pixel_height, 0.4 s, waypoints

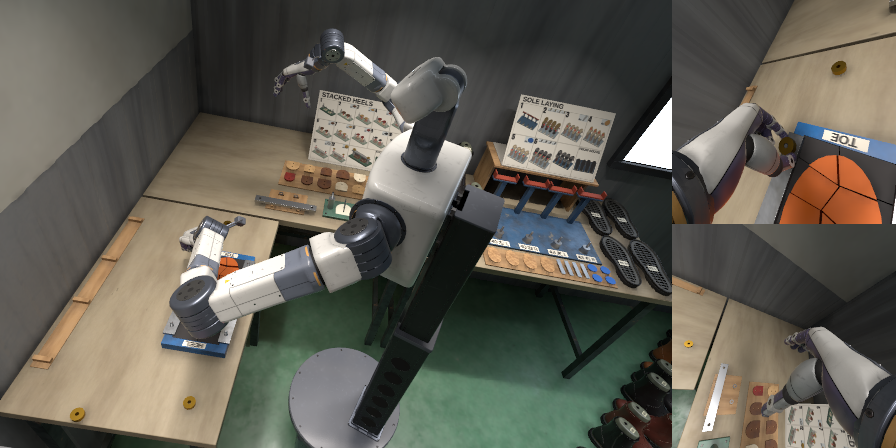R -38 634 1244, 0 100 0, -90 0 44, 96, tips 15 -12 123, 21 106 124, 4 106 125, -13 107 122, -28 104 102. L -260 1013 874, 0 100 0, 67 0 -74, 14, tips 15 -27 124, 15 -65 125, 7 -45 70, -10 -42 63, -22 -41 56. Camera 1066, 11 68 73, 99 -16 0

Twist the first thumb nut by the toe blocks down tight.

R291097432 L201253053500500500486t495489498i505510497m500500499r500500500l501500499
